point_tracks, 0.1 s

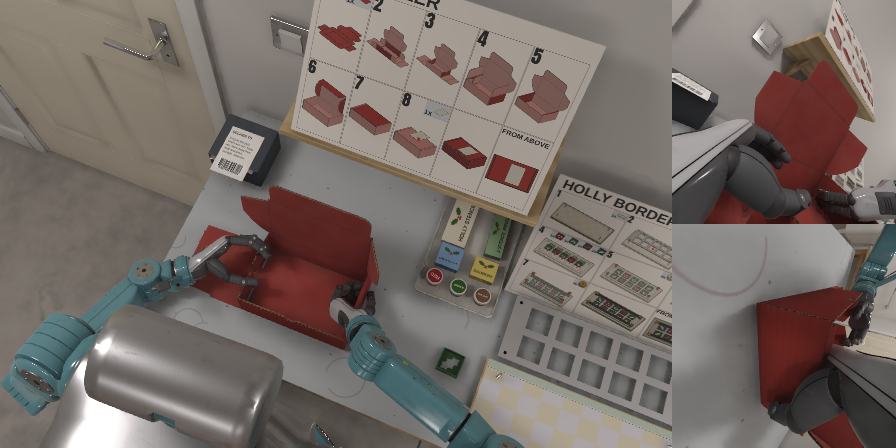R 59 143 1443, 46 -40 79, -89 -22 40, 11, tips 16 37 123, 21 63 125, 4 63 125. L -156 89 1422, 93 38 -5, -38 91 -18, 43, tips 20 -19 125, 21 -76 125, 5 -79 125. Base. Camera 2281, 0 -39 -92
0: (337.2, 323.3, 1.347)
1: (370.8, 295.1, 1.436)
2: (357.1, 291.1, 1.449)
3: (0.016, 0.037, 0.123)
4: (0.021, 0.063, 0.125)
5: (0.004, 0.063, 0.125)
10: (202.4, 244.8, 1.428)
11: (250.9, 281.9, 1.417)
12: (263.4, 252.9, 1.428)
13: (0.020, -0.019, 0.125)
14: (0.021, -0.076, 0.125)
15: (0.005, -0.079, 0.125)
base: (0.000, 0.000, 0.000)

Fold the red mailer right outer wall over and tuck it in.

0: (337.6, 323.1, 1.347)
1: (372.1, 295.1, 1.435)
2: (356.7, 290.6, 1.449)
3: (0.015, 0.031, 0.124)
4: (0.021, 0.065, 0.125)
5: (0.004, 0.066, 0.125)
10: (202.7, 245.6, 1.431)
11: (251.0, 282.9, 1.420)
12: (263.7, 253.3, 1.431)
13: (0.016, -0.018, 0.124)
14: (0.021, -0.076, 0.126)
15: (0.005, -0.078, 0.125)
